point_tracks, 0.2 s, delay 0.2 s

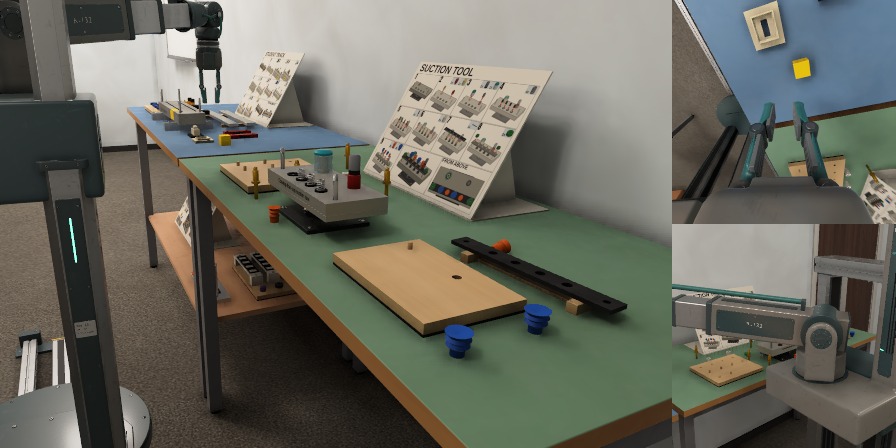R -367 -370 1603, -2 95 32, 97 -6 24, 23. Base. Camera 1109, 2 -95 -32
0: (207.6, 53.9, 1.564)
1: (202.3, 96.8, 1.597)
2: (217.3, 96.8, 1.608)
base: (0.000, 0.000, 0.000)

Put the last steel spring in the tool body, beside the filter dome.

0: (210.8, 54.9, 1.556)
1: (204.2, 97.9, 1.586)
2: (220.4, 98.1, 1.597)
